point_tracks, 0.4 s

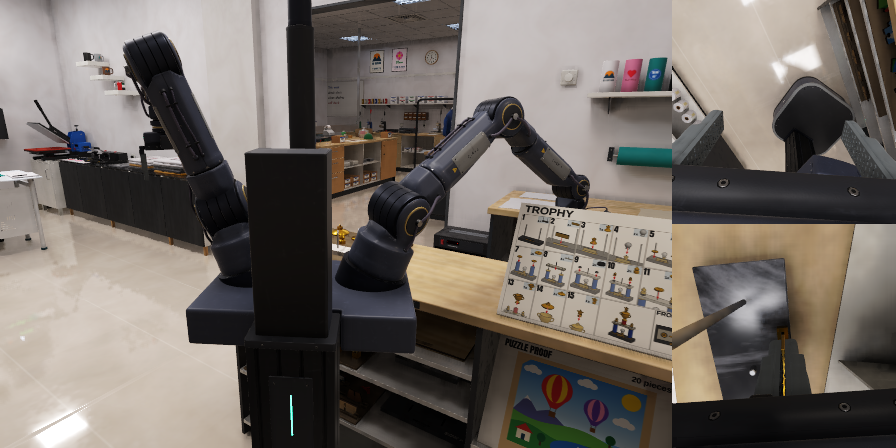R 654 115 1150, 10 97 23, -42 25 -87, 2. L -478 -141 1171, 0 96 27, 90 -12 41, 110. Base. Camera 1361, 0 -96 -27
0: (568.1, 222.5, 1.123)
1: (566.4, 262.4, 1.160)
2: (566.9, 265.0, 1.141)
10: (163.9, 131.1, 1.139)
11: (192.3, 172.4, 1.198)
12: (143.8, 175.3, 1.144)
base: (0.000, 0.000, 0.000)

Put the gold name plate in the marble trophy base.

0: (566.7, 222.9, 1.126)
1: (565.0, 262.8, 1.162)
2: (565.5, 265.1, 1.144)
10: (163.9, 131.0, 1.139)
11: (192.3, 172.3, 1.198)
12: (143.8, 175.3, 1.144)
base: (0.000, 0.000, 0.001)
